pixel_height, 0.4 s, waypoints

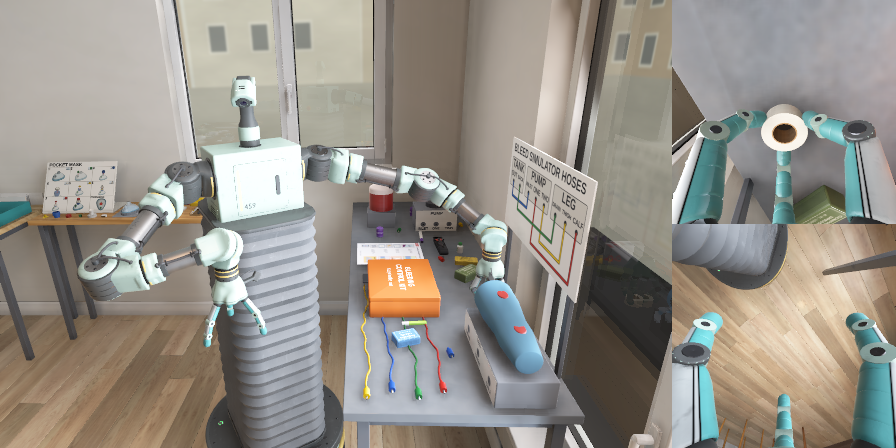R -293 669 1017, 0 100 0, 32 0 -95, 142, tips 0 -82 147, 71 41 146, -71 41 147. L 495 803 1359, 0 100 0, -97 0 -23, 46, tips 0 32 147, 27 -15 147, -26 -15 147. Base. Camera 828, -1 35 93, 100 3 0

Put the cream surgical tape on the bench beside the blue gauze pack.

R233326159500500500500t500500500i500499501m499500500 L483289063500499500485t500492498i490506497m508505497 B500500499
